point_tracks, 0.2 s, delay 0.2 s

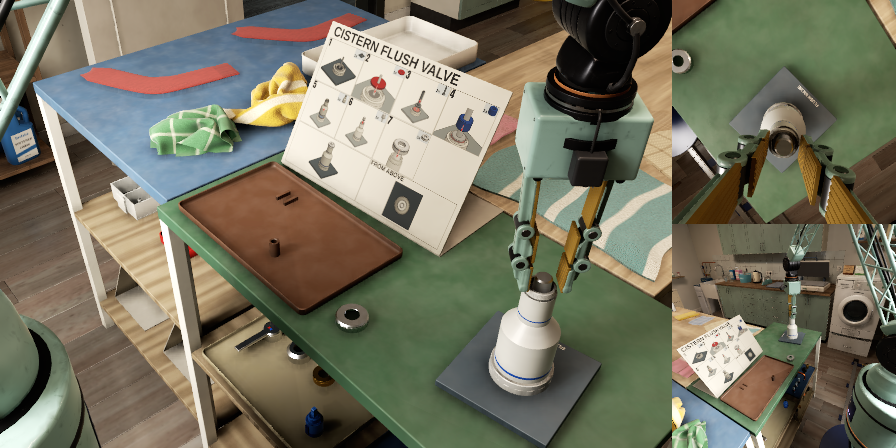R 264 58 880, 0 79 62, 100 3 -4, 39. Camera 793, 0 -79 -61
0: (563.7, 191.2, 0.806)
1: (521.1, 268.2, 0.881)
2: (568.6, 269.6, 0.879)

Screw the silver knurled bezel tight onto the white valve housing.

0: (561.2, 166.4, 0.790)
1: (504.1, 248.0, 0.864)
2: (580.5, 247.9, 0.863)
